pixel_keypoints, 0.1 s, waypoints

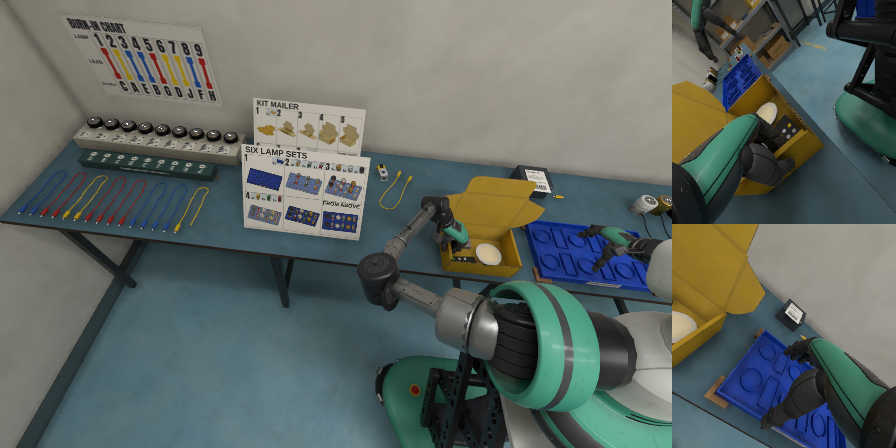R 776 82 945, -4 50 86, 6 -86 51, 96, tips 15 -10 124, 21 103 125, 4 103 125, -13 104 121, -28 102 103. L 381 87 1052, -5 57 82, -97 -21 9, 3, tips 16 -36 123, 20 -54 125, 3 -53 125, -12 -51 121, -26 -50 109. Base. Camera 1746, 5 -57 -82

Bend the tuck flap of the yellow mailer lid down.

R783510500757565500744514500t500501500i500500500m500500500r500500500l500500500 L624507500609535500612537501t504464480i499522489m501510495r501505498l500500500 B500500500
